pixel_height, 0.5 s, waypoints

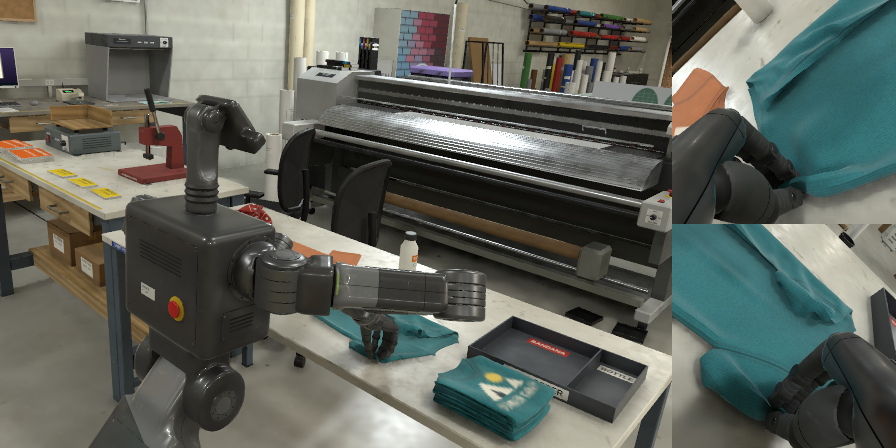R 140 762 1317, 3 100 3, 67 -4 74, 1, tips 15 36 125, 21 51 126, 4 52 126, -13 47 122, -27 49 109. L -37 762 1574, 3 100 3, -67 4 -74, 0, tips 15 -36 126, 21 -51 126, 4 -51 126, -13 -47 121, -28 -49 109. Base. Camera 778, 2 31 95, 100 -6 0

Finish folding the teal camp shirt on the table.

R376344035494500505499t503533486i498483492m501491496r500501500l500501500 L308298028494501505500t504466484i498519492m500510495r500500500l500500500 B501500500
